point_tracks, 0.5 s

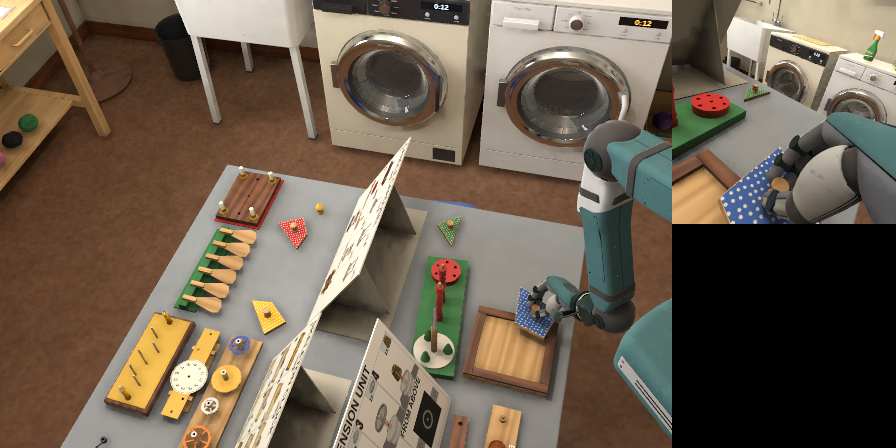R 443 188 1552, -37 54 76, 3 -81 59, 9, tips 15 35 124, 23 58 125, 6 59 125. Base. Camera 2218, -10 -64 -76
0: (568.2, 281.9, 1.461)
1: (535.5, 313.5, 1.543)
2: (533.7, 301.9, 1.560)
3: (0.015, 0.035, 0.124)
4: (0.023, 0.058, 0.125)
5: (0.006, 0.059, 0.125)
base: (0.000, 0.000, 0.000)

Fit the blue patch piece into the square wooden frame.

0: (552.4, 316.1, 1.418)
1: (523.7, 350.4, 1.496)
2: (519.9, 342.3, 1.508)
3: (0.015, 0.039, 0.123)
4: (0.023, 0.057, 0.124)
5: (0.006, 0.057, 0.125)
